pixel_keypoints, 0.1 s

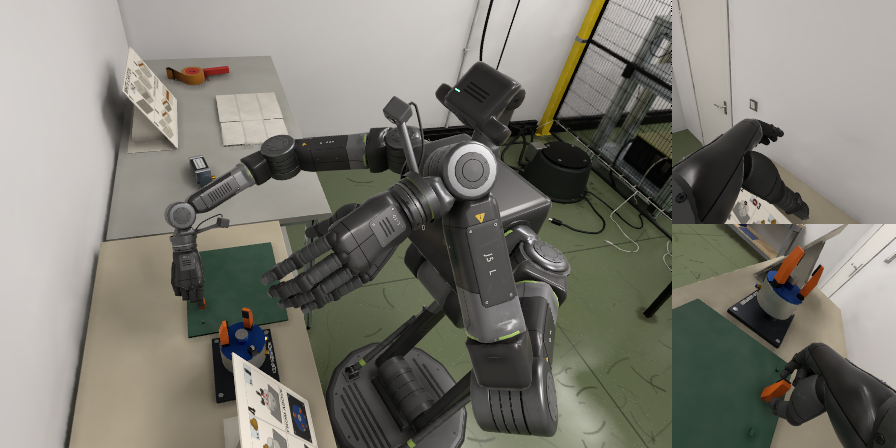R -359 189 1179, -7 73 68, 27 67 -70, 18, tips 15 24 124, 15 70 126, 6 44 74, -10 41 66, -21 39 59. L -49 36 547, -80 33 50, 33 -46 83, 96, tips 15 12 123, 21 -106 124, 4 -106 125, -13 -107 122, -28 -104 102. Base. Camera 1818, 7 -74 -67

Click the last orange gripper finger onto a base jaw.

R357560500363599498364612502t500505501i499494500m500500500r500500500l500500499 L542494500477510500438583500
